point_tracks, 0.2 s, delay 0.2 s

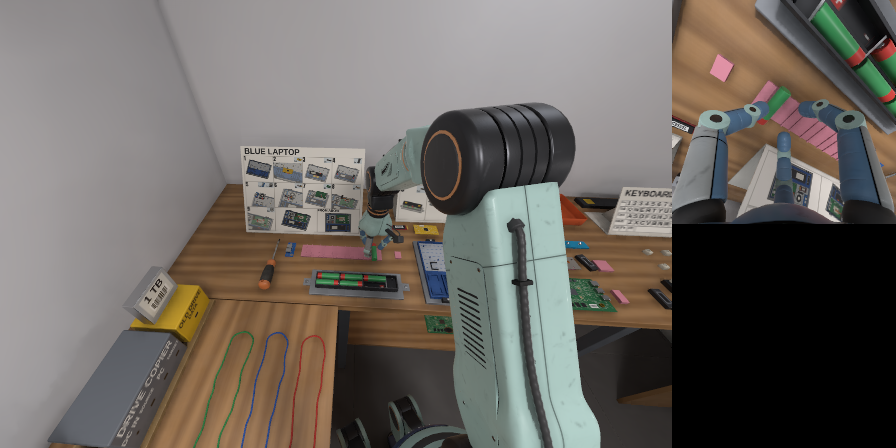R 114 72 763, 0 71 70, -100 6 -6, 40, tips 0 -28 147, 24 14 147, -25 14 146. Base. Camera 637, 0 -72 -70
0: (375.3, 218.3, 0.679)
1: (379.9, 245.1, 0.765)
2: (361.3, 246.3, 0.762)
3: (0.000, -0.028, 0.147)
4: (0.024, 0.014, 0.147)
5: (-0.025, 0.014, 0.146)
base: (0.000, 0.000, 0.000)

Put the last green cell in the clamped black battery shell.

0: (376.6, 218.5, 0.693)
1: (381.3, 245.7, 0.776)
2: (362.6, 244.7, 0.779)
4: (0.025, 0.014, 0.147)
5: (-0.025, 0.014, 0.147)
